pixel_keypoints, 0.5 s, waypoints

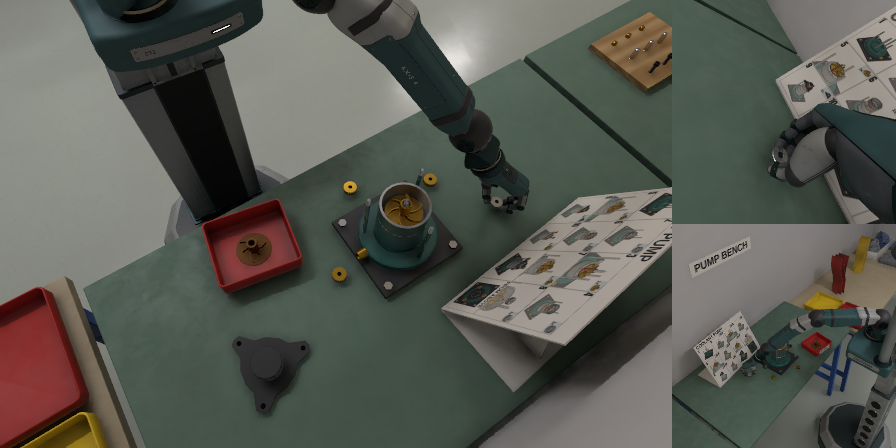R 348 -49 937, 0 45 89, 94 31 -15, 19, tips 14 30 124, 21 65 125, 4 63 124. Base. Camera 837, 0 -45 -89

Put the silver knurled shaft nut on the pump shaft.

R660376284622427312635437316t502512497i499490497m500496499
